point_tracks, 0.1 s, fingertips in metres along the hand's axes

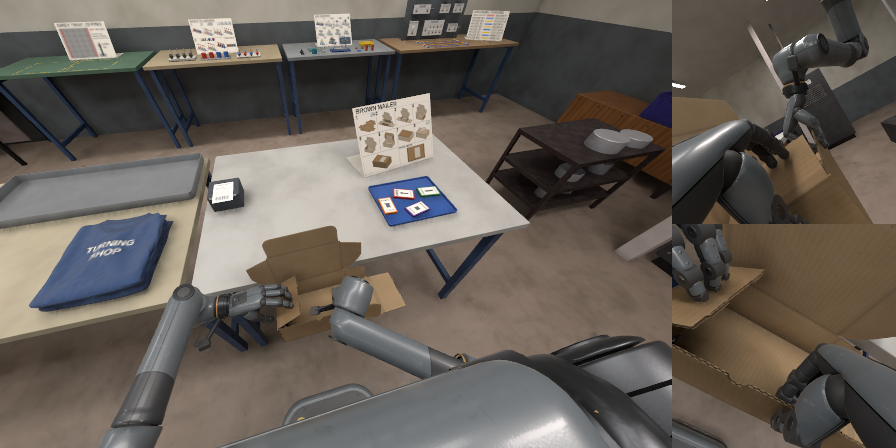R 11 276 676, 0 87 49, -12 -48 87, 0, tips 16 36 122, 24 48 123, 6 51 123, -13 53 119. L -169 256 661, 65 46 60, -71 66 26, 70, tips 17 -4 124, 28 -91 125, 6 -91 124, -16 -90 121. Base. Head -14 49. Camera 1459, 0 -66 -75
0: (338.9, 285.2, 0.618)
1: (339.1, 317.4, 0.667)
2: (338.2, 311.9, 0.684)
3 thumb: (0.016, 0.036, 0.122)
4 index: (0.024, 0.048, 0.123)
5 middle: (0.006, 0.051, 0.123)
6 ring: (-0.013, 0.053, 0.119)
10: (241.0, 299.2, 0.589)
11: (268.1, 318.1, 0.673)
12: (287.7, 301.1, 0.650)
13 thumb: (0.017, -0.004, 0.124)
14 index: (0.028, -0.091, 0.125)
15 middle: (0.006, -0.091, 0.124)
16 ring: (-0.016, -0.090, 0.121)
base: (0.000, 0.000, 0.000)
head: (-0.251, 0.852)

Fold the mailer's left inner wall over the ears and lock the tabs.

0: (338.6, 284.6, 0.618)
1: (338.6, 316.9, 0.667)
2: (337.7, 311.3, 0.685)
3 thumb: (0.022, 0.065, 0.109)
4 index: (0.022, 0.026, 0.110)
5 middle: (0.006, 0.048, 0.122)
6 ring: (-0.013, 0.050, 0.118)
10: (241.7, 300.7, 0.593)
11: (269.9, 318.6, 0.677)
12: (288.6, 301.3, 0.652)
14 index: (0.027, -0.090, 0.125)
15 middle: (0.006, -0.093, 0.125)
head: (-0.252, 0.852)
